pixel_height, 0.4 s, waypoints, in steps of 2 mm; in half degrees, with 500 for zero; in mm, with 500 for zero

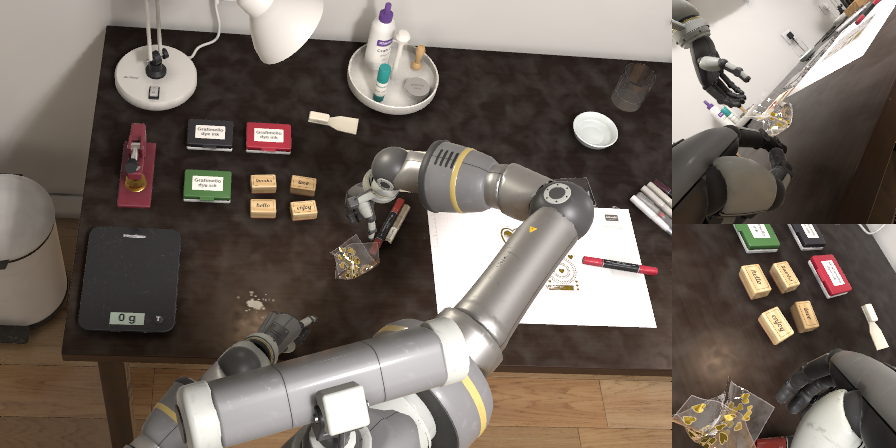R 235 1495 1020, 17 93 -34, -43 38 82, 46, tips 12 10 105, 18 69 105, 3 69 105, -11 69 102, -23 71 92. L 119 1586 823, 21 93 31, -51 38 -78, 0, tips 27 -65 80, 25 -92 102, 5 -33 54, -8 -32 50, -18 -32 46. Camera 2360, 10 82 56, 99 -12 0

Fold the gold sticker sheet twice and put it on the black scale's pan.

R362248409493509497501t500500500i500500500m500500500r500500500l500500500 L292339387t500500500i500500500m499500500r500500500l500501501
